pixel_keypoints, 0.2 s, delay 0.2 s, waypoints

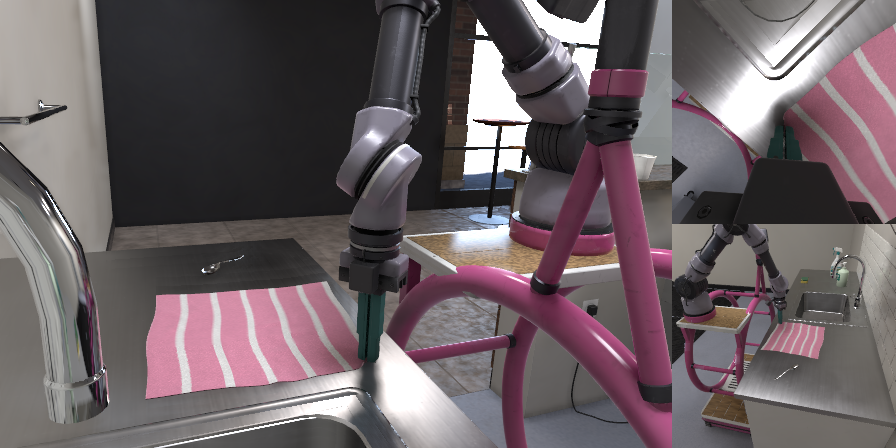R 44 170 681, -4 97 26, -89 -15 43, 2. Camera 352, 4 -97 -26

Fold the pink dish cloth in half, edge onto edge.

R532554502533682504522678501
